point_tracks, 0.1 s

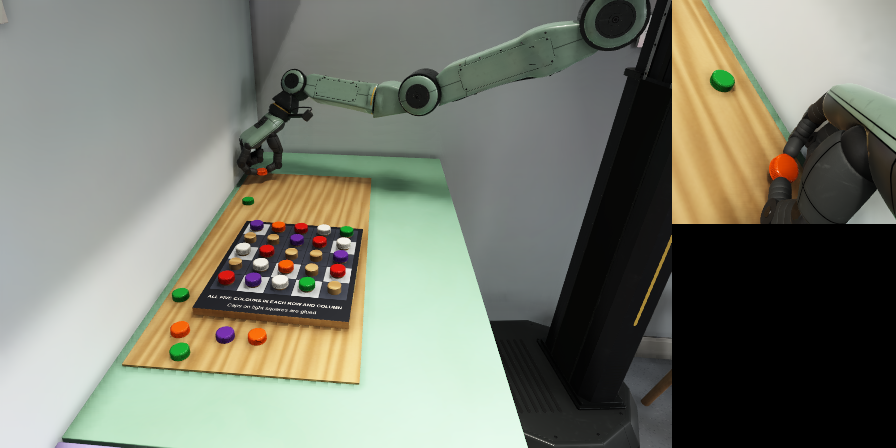R -210 -142 1283, -1 87 49, -89 21 -40, 13, tips 22 33 129, 24 78 130, 8 53 81, -13 50 71. Base. Camera 527, 1 -88 -48
0: (257.4, 131.3, 1.224)
1: (265.9, 171.8, 1.289)
2: (254.7, 173.7, 1.276)
3: (0.022, 0.033, 0.129)
4: (0.024, 0.078, 0.130)
5: (0.008, 0.053, 0.081)
6: (-0.013, 0.050, 0.071)
base: (0.000, 0.000, 0.000)

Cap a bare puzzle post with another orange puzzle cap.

0: (256.1, 131.1, 1.194)
1: (262.7, 173.0, 1.256)
2: (255.8, 174.2, 1.248)
3: (0.022, 0.036, 0.128)
4: (0.024, 0.074, 0.129)
